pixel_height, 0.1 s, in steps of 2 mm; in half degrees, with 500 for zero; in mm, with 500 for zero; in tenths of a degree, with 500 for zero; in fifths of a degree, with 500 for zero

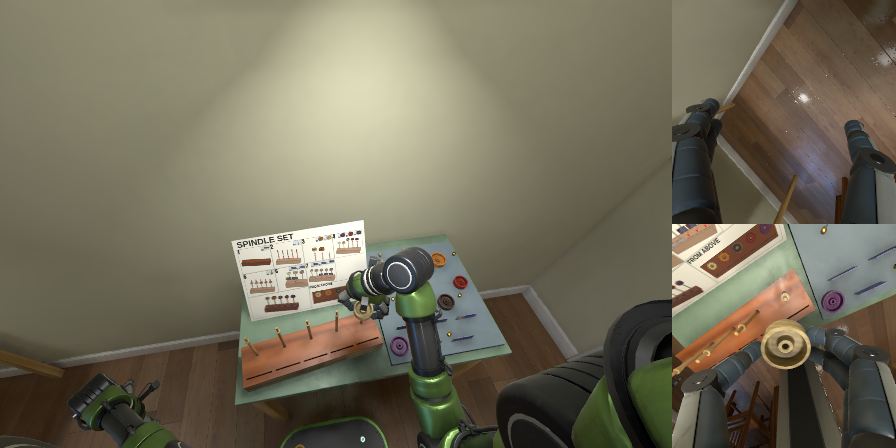R 69 655 287, 1 100 3, 98 0 -20, 43, tips 0 -29 145, 12 31 146, -12 30 146. L -594 976 124, -33 91 25, 67 42 -61, 126, tips 0 75 145, 12 -74 147, -12 -74 147. Base. Head -9 49. Camera 1716, 0 75 66, 100 0 0

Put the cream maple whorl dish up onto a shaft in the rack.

R342312535499492501485t500510498i500491498m500491498 L140403370 B500500500
